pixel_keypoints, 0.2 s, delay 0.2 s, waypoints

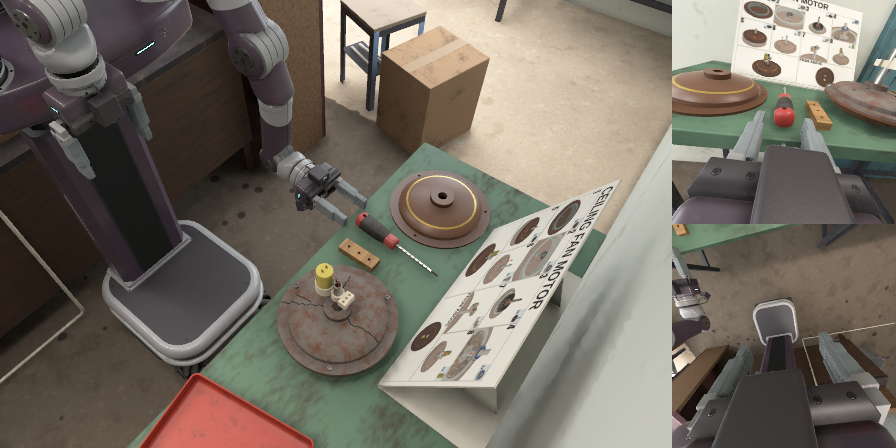R -333 -113 768, 0 60 80, -63 62 -47, 94. L 33 -29 1076, 74 56 -37, -67 59 -45, 52. Base. Camera 865, 0 -60 -80

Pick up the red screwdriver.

R248289500 L488449485518511484541481485
